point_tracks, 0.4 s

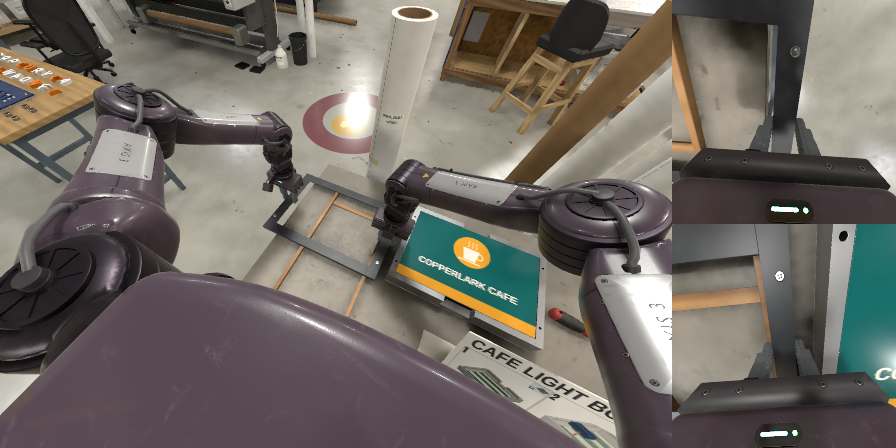R 165 50 730, 0 54 84, 89 39 -25, 32. L -168 -97 824, 0 54 84, -89 -39 25, 32. Base. Head 26 57. Camera 1551, 0 -54 -84
0: (393.7, 217.9, 0.629)
1: (378.1, 235.2, 0.737)
2: (393.1, 241.7, 0.724)
10: (282.9, 172.9, 0.723)
11: (283.5, 194.1, 0.831)
12: (295.3, 199.1, 0.818)
base: (0.000, 0.000, 0.000)
head: (0.451, 0.999)

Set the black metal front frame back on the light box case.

0: (394.7, 215.5, 0.620)
1: (383.4, 235.4, 0.724)
2: (389.3, 237.9, 0.719)
10: (282.1, 170.4, 0.714)
11: (286.4, 193.7, 0.818)
12: (291.0, 195.6, 0.813)
